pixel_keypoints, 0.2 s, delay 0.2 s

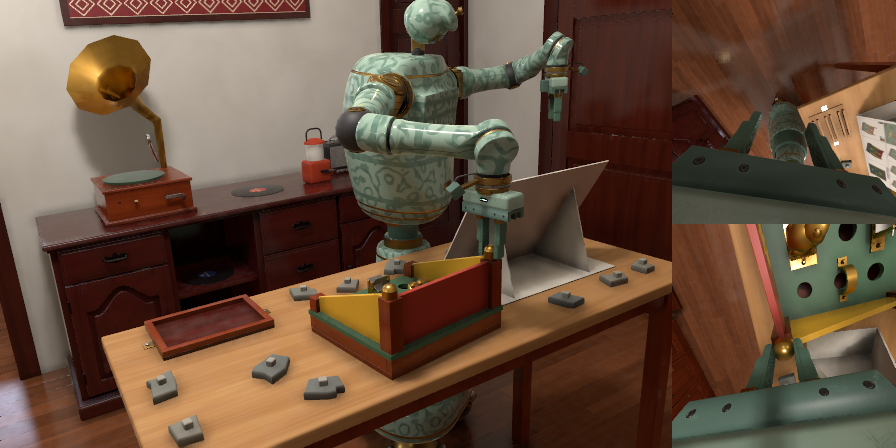R 305 51 1116, 6 96 29, -58 -20 79, 26. L 692 -342 1803, 6 96 29, -15 29 -94, 62. Base. Camera 555, -6 -96 -29

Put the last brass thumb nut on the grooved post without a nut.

R654449500665542495641531505 L718280500 B500500500
